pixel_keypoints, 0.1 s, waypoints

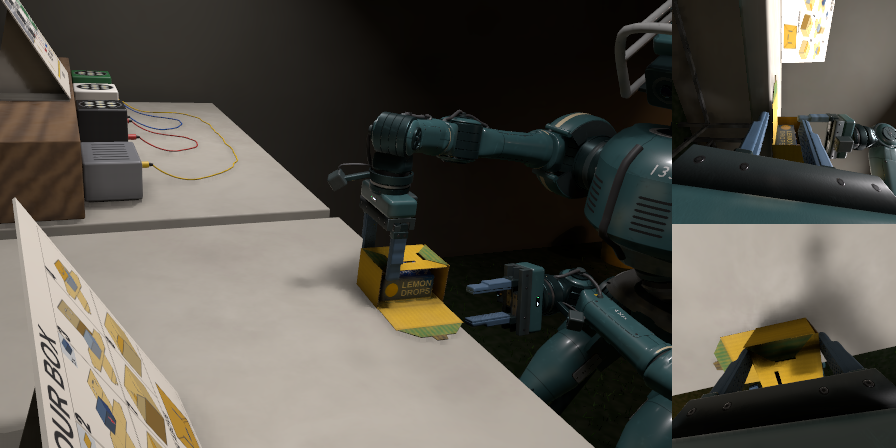R 72 58 1006, -9 93 36, -35 -37 86, 88. L 223 130 987, -91 7 -40, 0 -98 -17, 43. Base. Camera 474, 9 -93 -36

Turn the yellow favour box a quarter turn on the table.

R551448500557571502530533497 L694609500639595497634649504 B501500500
